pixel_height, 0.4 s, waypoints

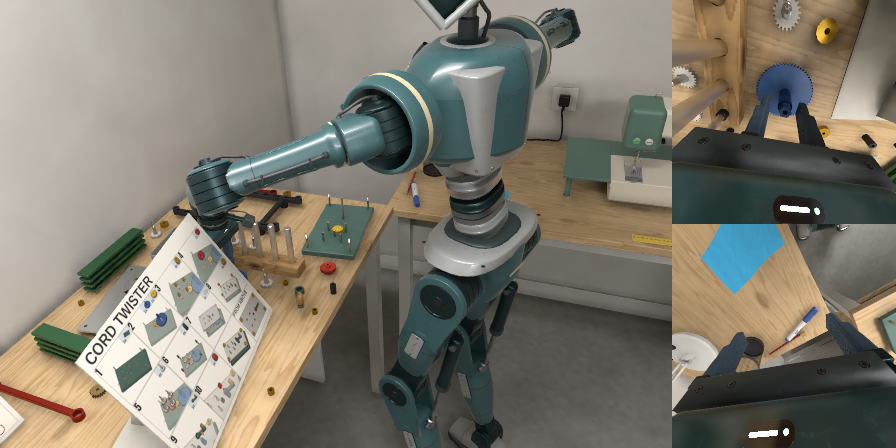R 273 719 1469, 0 100 0, -68 0 -73, 110. L -333 814 1083, 0 100 0, -37 0 -93, 36. Base. Camera 869, -4 55 83, 100 7 0

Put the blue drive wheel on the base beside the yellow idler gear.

R447145150 L225271035500500500500
